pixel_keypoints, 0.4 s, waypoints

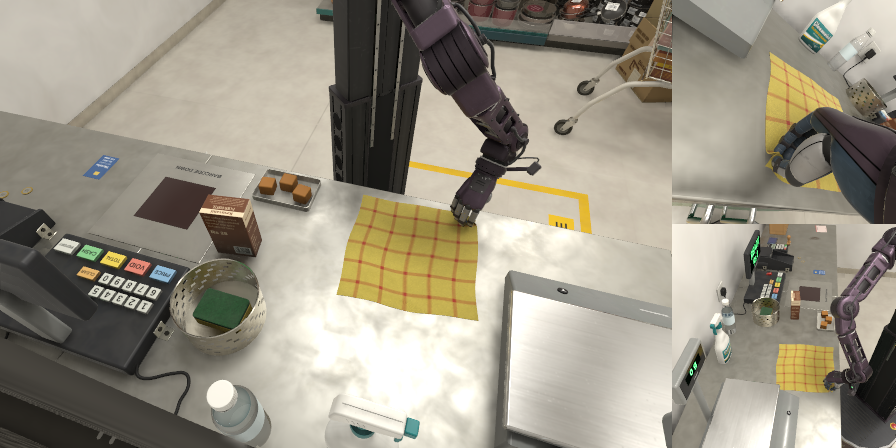R 310 -9 898, 3 63 78, -63 61 -47, 2, tips 13 34 101, 17 48 103, 4 50 104, -10 48 102, -23 50 92. Camera 717, -3 -62 -78

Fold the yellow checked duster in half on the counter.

R648435493635488493633494497t500502500i500499500m500499501r500499500l500498500
